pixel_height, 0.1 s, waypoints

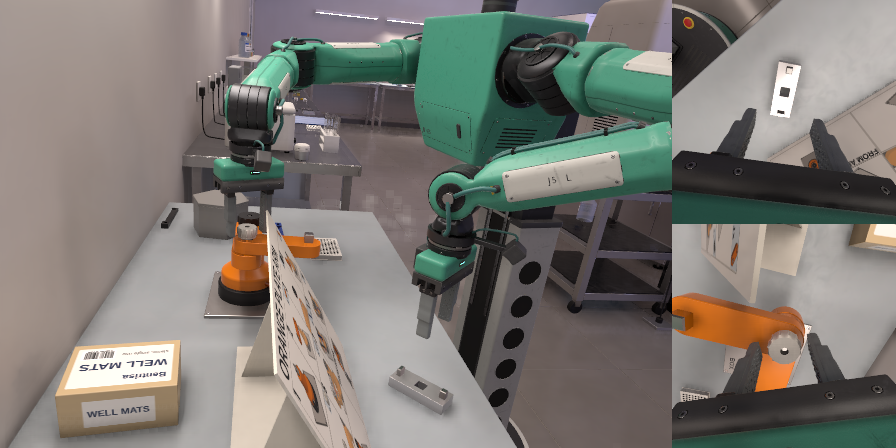R -129 303 794, 0 100 2, -85 1 -53, 51. L 189 374 646, 0 100 0, -63 0 -78, 61. Base. Camera 515, 3 34 94, 100 -9 0

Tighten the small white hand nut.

R247226212500500500490 L434319142 B501500500
